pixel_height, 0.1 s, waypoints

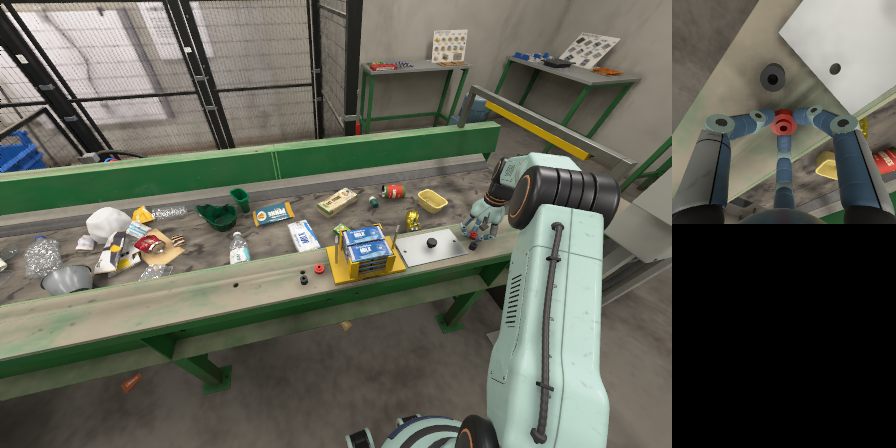R 480 625 568, 0 100 0, -47 0 88, 25, tips 0 -20 145, 17 10 145, -18 10 145. Base. Camera 639, 0 71 70, 100 0 0

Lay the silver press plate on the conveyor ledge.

R474231027500500500485t500514494i483491491m518489490 B500500500
